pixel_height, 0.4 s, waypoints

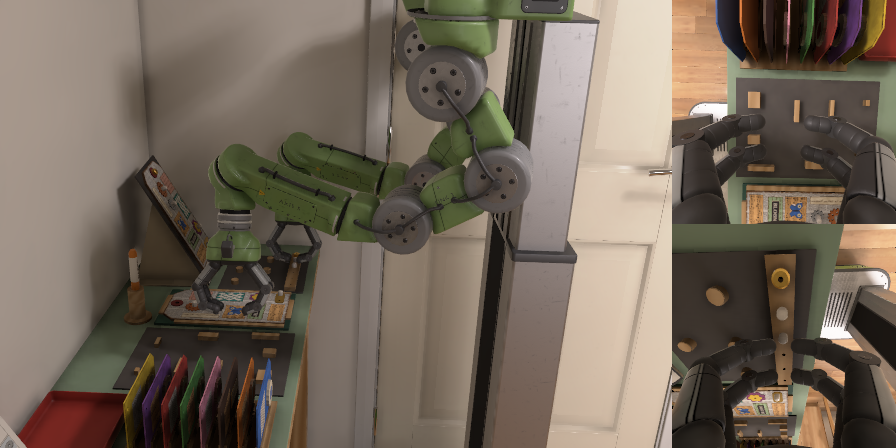R -81 700 1533, -2 96 -26, 100 1 -4, 14, tips 19 -15 131, 18 15 131, -18 15 131, -18 -15 130. L -168 622 1139, -1 95 -31, -100 0 4, 37, tips 18 27 130, 18 -26 131, -18 -26 131, -18 26 131. Base. Camera 727, 1 37 93, 100 -2 0

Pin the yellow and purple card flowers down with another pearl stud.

R293265020500500500501t500502500i500499500m500499500r500501500 L232313104500500500499t500499500i500500500m500499500r500501500 B500500500
